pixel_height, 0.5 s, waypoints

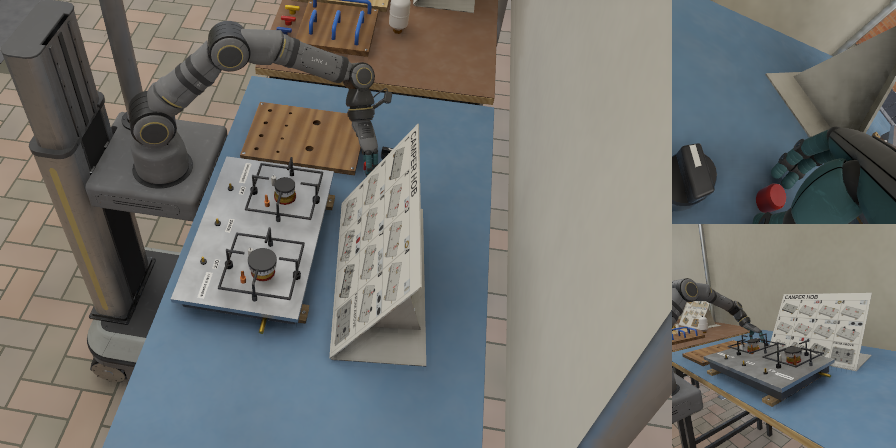R 115 1228 1260, 0 100 0, 18 0 -98, 32, tips 12 17 104, 20 62 105, 5 62 105. Base. Camera 1229, 2 76 65, 100 -3 0

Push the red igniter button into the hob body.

R367163000500500500484t500508500i500491500m500491500
